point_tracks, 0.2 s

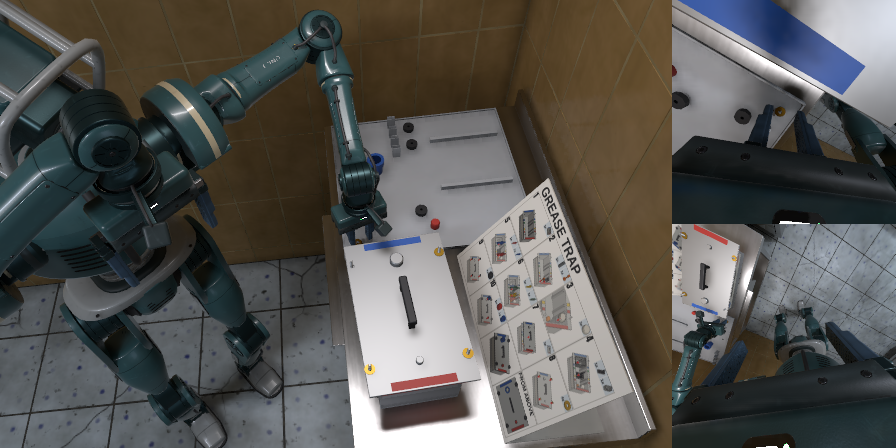R -208 28 704, 7 56 83, -72 60 -34, 110. L 55 29 1265, 7 56 83, -92 35 -16, 31. Base. Camera 1144, -7 -56 -83
0: (134.2, 186.5, 0.605)
1: (210.7, 214.2, 0.726)
2: (125.5, 277.7, 0.682)
10: (357.7, 204.7, 1.165)
11: (349.1, 239.7, 1.261)
12: (369.6, 231.7, 1.269)
base: (0.000, 0.000, 0.000)

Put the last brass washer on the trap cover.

10: (357.2, 205.7, 1.176)
11: (348.7, 240.3, 1.272)
12: (368.9, 232.4, 1.280)
